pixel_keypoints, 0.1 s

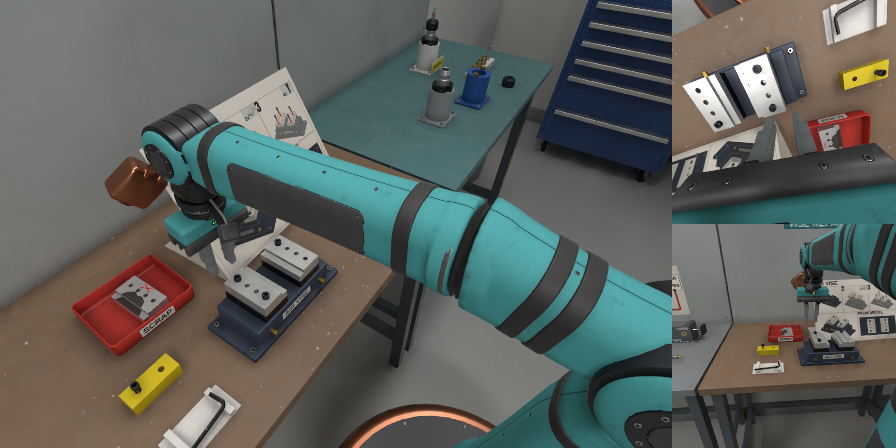R -189 62 681, 0 72 69, -64 53 -55, 24. Camera 1525, 0 -73 -68

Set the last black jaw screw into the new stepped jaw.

R354484473376552482368583470
